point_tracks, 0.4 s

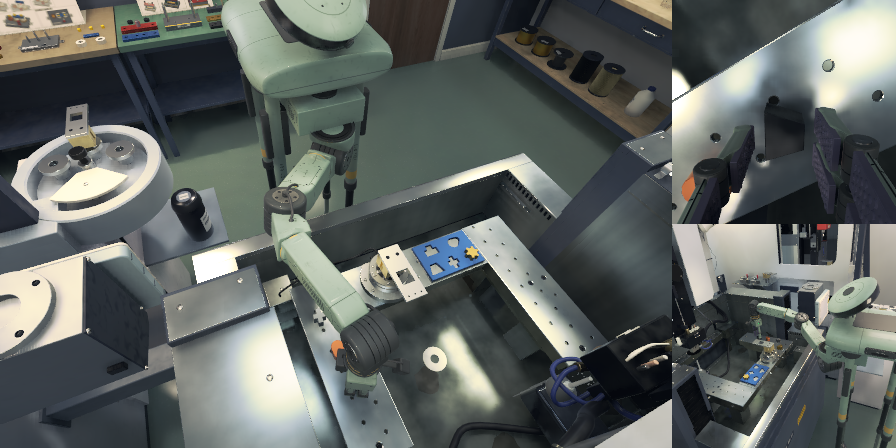R 44 324 722, -3 60 80, -12 79 -60, 41. Base. Camera 814, 3 -59 -80
0: (360.9, 361.4, 0.625)
1: (356.9, 361.9, 0.740)
2: (354.5, 392.9, 0.703)
base: (0.000, 0.000, 0.000)

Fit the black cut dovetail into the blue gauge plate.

0: (360.2, 363.2, 0.633)
1: (356.3, 363.5, 0.748)
2: (353.9, 394.2, 0.711)
